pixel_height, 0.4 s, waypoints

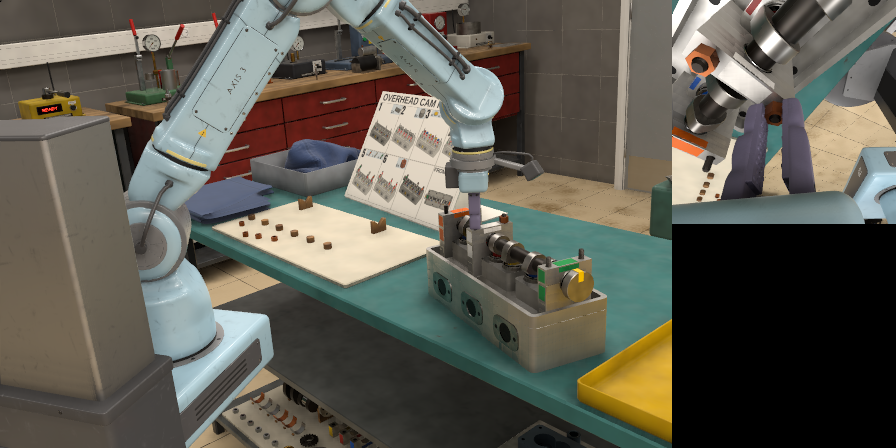R 190 369 1064, 1 100 0, -21 0 -98, 12. Base. Camera 535, -3 32 95, 100 9 0

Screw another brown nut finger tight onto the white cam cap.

R473219166500524500488 B500500500
